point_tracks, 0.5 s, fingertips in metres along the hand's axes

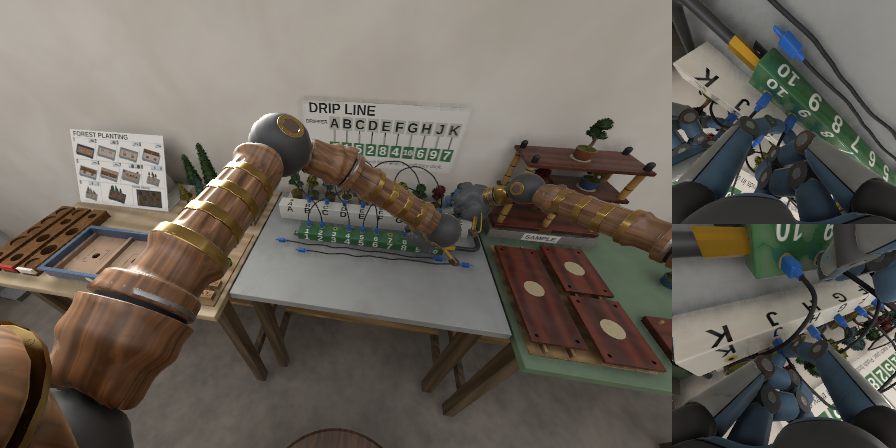R 383 -53 930, -40 14 90, -42 -91 -5, 0, tips 0 33 125, 10 1 177, 0 -27 67, -12 2 178. L 294 29 892, 14 5 99, -14 99 -3, 0, tips 0 -32 124, 10 -2 177, 0 27 67, -12 -3 177. Base. Camera 699, 0 -73 -68
0: (470.2, 201.1, 0.821)
1: (442.1, 210.8, 0.930)
2: (439.9, 205.8, 0.929)
3 thumb: (0.000, 0.033, 0.125)
4 index: (0.010, 0.001, 0.177)
5 middle: (0.000, -0.027, 0.067)
6 ring: (-0.012, 0.002, 0.178)
10: (427.3, 230.7, 0.773)
11: (419.5, 234.3, 0.891)
12: (420.3, 228.6, 0.892)
13 thumb: (0.000, -0.032, 0.124)
14 index: (0.010, -0.002, 0.177)
15 middle: (0.000, 0.027, 0.067)
16 ring: (-0.012, -0.003, 0.177)
base: (0.000, 0.000, 0.000)

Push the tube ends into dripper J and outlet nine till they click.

0: (469.3, 202.1, 0.825)
1: (441.5, 211.8, 0.934)
2: (439.2, 206.8, 0.933)
3 thumb: (0.000, 0.034, 0.120)
4 index: (-0.002, -0.005, 0.170)
5 middle: (0.001, 0.008, 0.026)
6 ring: (-0.004, 0.000, 0.173)
10: (426.7, 231.8, 0.775)
11: (418.9, 235.5, 0.893)
12: (419.7, 229.7, 0.894)
13 thumb: (0.000, -0.034, 0.120)
14 index: (0.022, -0.002, 0.178)
15 middle: (0.001, -0.008, 0.026)
16 ring: (-0.023, -0.003, 0.178)
